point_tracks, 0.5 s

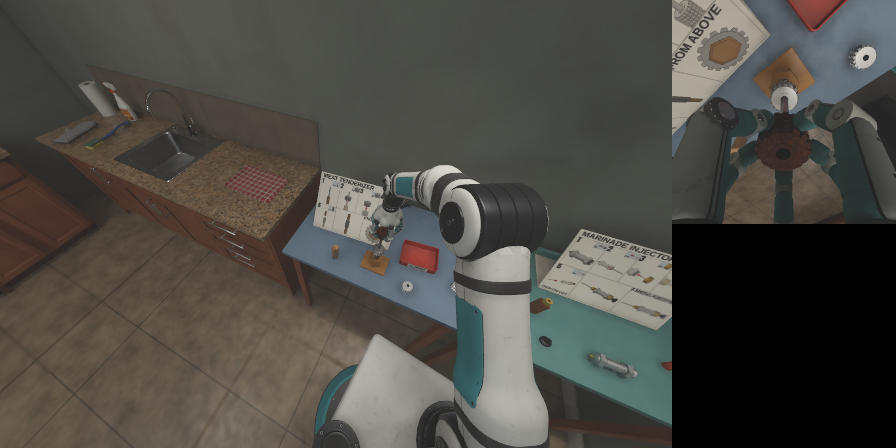R 189 32 894, 0 61 79, -45 71 -55, 42, tips 0 -28 145, 26 -9 144, 18 23 145, -18 24 146, -28 -9 145. Base. Camera 982, 0 -62 -79
0: (387.9, 211.3, 0.799)
1: (385.0, 225.5, 0.911)
2: (379.8, 236.7, 0.877)
3: (0.000, -0.028, 0.145)
4: (0.026, -0.009, 0.144)
5: (0.018, 0.023, 0.145)
6: (-0.018, 0.024, 0.146)
7: (-0.028, -0.009, 0.145)
base: (0.000, 0.000, 0.000)

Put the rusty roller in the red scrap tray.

0: (388.7, 208.9, 0.790)
1: (385.0, 224.8, 0.898)
2: (381.0, 233.5, 0.872)
3: (0.000, 0.002, 0.126)
4: (-0.011, 0.004, 0.117)
5: (-0.009, -0.009, 0.115)
6: (0.008, -0.012, 0.113)
7: (0.013, 0.003, 0.114)
